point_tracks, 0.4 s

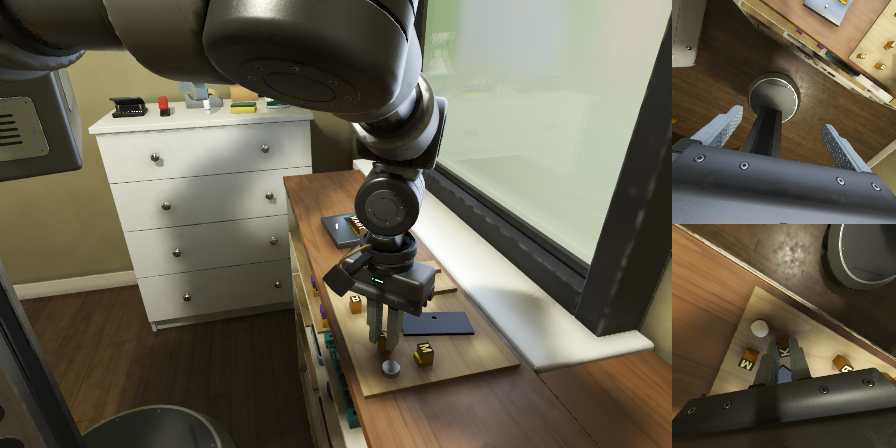R 66 154 555, 2 89 45, -83 -24 51, 15. L -246 -233 690, 1 89 45, 50 39 -78, 110. Camera 424, -2 -89 -45
0: (386.7, 260.9, 0.501)
1: (394.6, 340.0, 0.546)
2: (371.8, 330.2, 0.564)
10: (177.5, 7.5, 0.636)
11: (200.0, 92.1, 0.640)
12: (183.1, 82.6, 0.741)

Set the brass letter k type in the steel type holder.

0: (386.3, 228.6, 0.495)
1: (392.2, 310.5, 0.542)
2: (373.2, 303.1, 0.556)
10: (177.5, 7.5, 0.636)
11: (200.0, 92.1, 0.640)
12: (183.2, 82.6, 0.741)
